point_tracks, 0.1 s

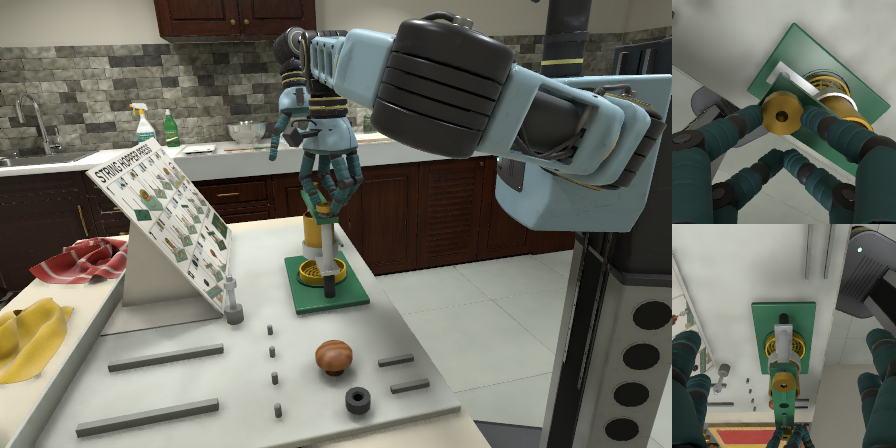R -72 -158 850, 9 99 9, 98 -11 18, 112, tips 18 -66 131, 19 66 131, -19 66 131, -19 -66 131. L -5 -40 645, 5 94 34, -75 -19 63, 22, tips 19 18 131, 19 -21 131, -19 -6 130, -19 5 130. Base. Camera 377, -4 -94 -34
0: (296.3, 94.8, 0.839)
1: (271.6, 153.1, 0.838)
2: (331.5, 148.6, 0.862)
3: (0.018, -0.066, 0.131)
4: (0.019, 0.066, 0.131)
5: (-0.019, 0.066, 0.131)
6: (-0.019, -0.066, 0.131)
10: (328.2, 124.6, 0.604)
11: (322.5, 196.9, 0.658)
12: (341.6, 200.8, 0.631)
13: (0.019, 0.018, 0.131)
14: (0.019, -0.021, 0.131)
15: (-0.019, -0.006, 0.130)
16: (-0.019, 0.005, 0.130)
base: (0.000, 0.000, 0.000)

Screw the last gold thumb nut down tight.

0: (296.3, 94.9, 0.839)
1: (271.5, 153.2, 0.838)
2: (331.4, 148.7, 0.862)
10: (329.6, 124.3, 0.602)
11: (328.6, 197.3, 0.653)
12: (338.3, 200.6, 0.632)
13: (0.018, 0.008, 0.127)
14: (0.019, -0.002, 0.125)
15: (-0.019, 0.008, 0.123)
16: (-0.019, -0.008, 0.123)
